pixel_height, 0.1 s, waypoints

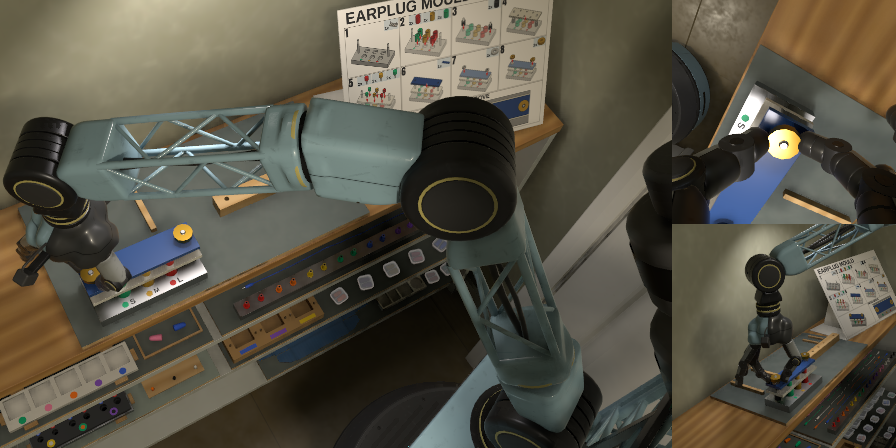R -243 1000 473, 0 100 0, -85 0 53, 22, tips 0 -24 175, 30 94 176, 0 21 177, -30 95 176. Camera 1108, 11 86 50, 99 -12 0

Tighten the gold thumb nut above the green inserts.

R089269109500536500486t500520492i500501500m500470486r500500500
